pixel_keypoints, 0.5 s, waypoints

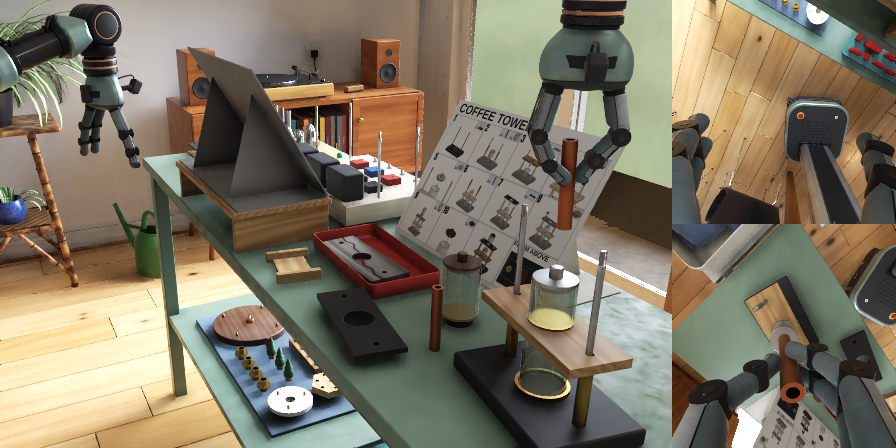R 253 -59 733, 0 93 36, -99 -6 15, 4, tips 0 -10 145, 12 9 146, -12 11 147. L -425 -133 1289, 0 93 36, 77 23 -60, 126, tips 0 75 145, 12 -74 147, -12 -74 147. Base. Camera 525, 0 -93 -36

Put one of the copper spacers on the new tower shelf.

R790254445783434448763432448t500512495i500493497m500489495 L268298500 B500500500
